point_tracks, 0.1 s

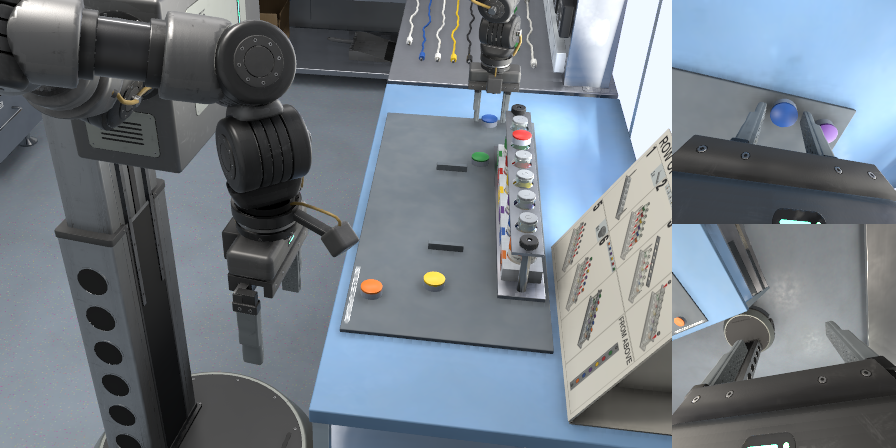R -68 99 893, 0 82 58, -28 55 -78, 110. L 352 -248 1883, 1 82 58, 99 8 -12, 49. Base. Camera 915, 0 -82 -58
0: (266.9, 223.6, 0.824)
1: (291.7, 277.6, 0.944)
2: (250.5, 354.5, 0.842)
10: (494.3, 66.2, 1.814)
11: (504.0, 115.8, 1.879)
12: (473.6, 113.9, 1.888)
base: (0.000, 0.000, 0.000)

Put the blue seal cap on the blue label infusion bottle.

0: (266.6, 223.9, 0.824)
1: (291.5, 277.8, 0.944)
2: (250.3, 354.9, 0.842)
10: (494.0, 67.4, 1.816)
11: (503.8, 116.9, 1.880)
12: (473.4, 115.1, 1.889)
